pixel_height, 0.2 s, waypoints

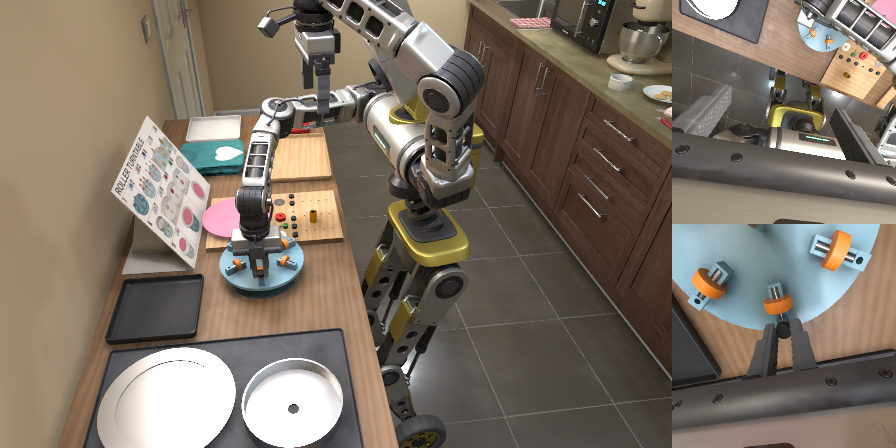R -183 829 904, 0 100 0, 99 0 11, 15. L -38 373 896, 0 100 0, -27 0 96, 110. Base. Camera 921, 0 60 80, 100 0 0

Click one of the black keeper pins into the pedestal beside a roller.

R260271090501499500485 L314093548 B500500500
